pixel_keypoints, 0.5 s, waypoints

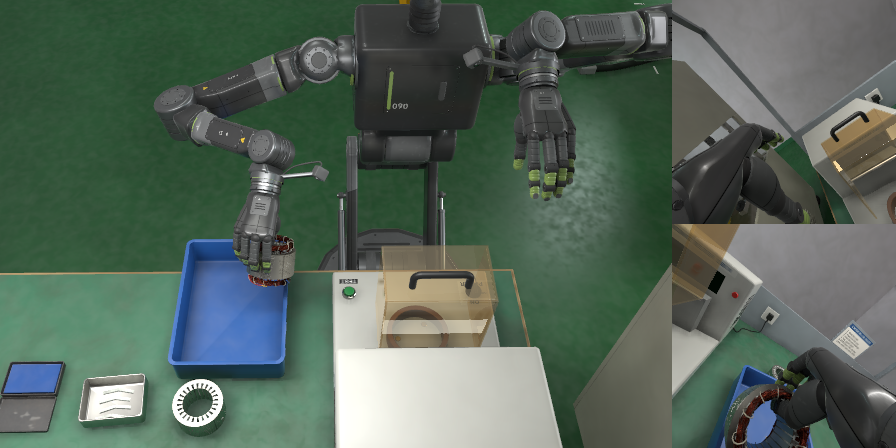R -139 78 1269, -7 87 49, -15 48 -87, 11, tips 16 30 124, 22 57 126, 3 55 125, -12 49 121, -28 53 109. L 306 -75 1032, 0 90 44, -2 -44 90, 96, tips 15 12 123, 21 -104 125, 4 -106 125, -13 -107 121, -28 -104 103. Camera 1178, 1 -63 -78

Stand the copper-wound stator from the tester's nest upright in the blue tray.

R385476497387551495383560503t502535484i498482492m501491496r500498499l500500500 L700317500680408500701449500t500500500i500498500m500500500r500500500l500499499
